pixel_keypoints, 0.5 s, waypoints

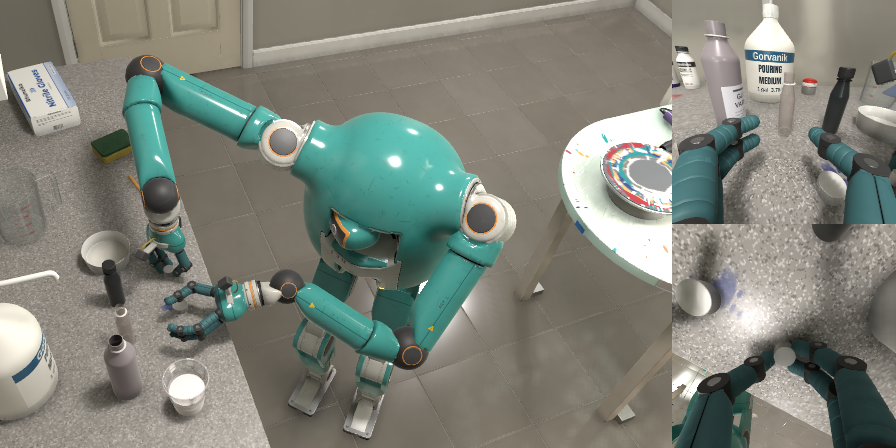R -370 98 1506, -10 66 75, -87 -42 25, 14, tips 0 -17 145, 12 16 147, -12 11 146. L -327 184 1368, -96 23 -13, -27 -75 60, 53, tips 0 36 146, 12 -34 147, -12 -34 147. Camera 1246, 10 -66 -75

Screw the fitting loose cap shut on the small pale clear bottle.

R323487453332544459323542453t500509497i500492497m500493497 L374621497314618499317667496t500500500i500500500m500499500
